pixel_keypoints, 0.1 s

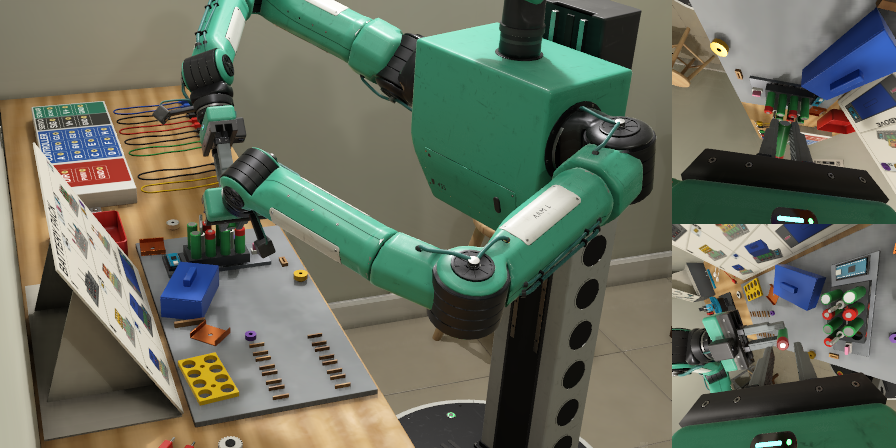R -184 -68 1711, 19 95 -26, -24 30 92, 30. L -175 -2 1683, -24 31 92, -95 12 -29, 17. Camera 1767, 3 -89 -46

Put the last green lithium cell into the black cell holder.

R382352498394442500391455497 L406461501389498502401496499
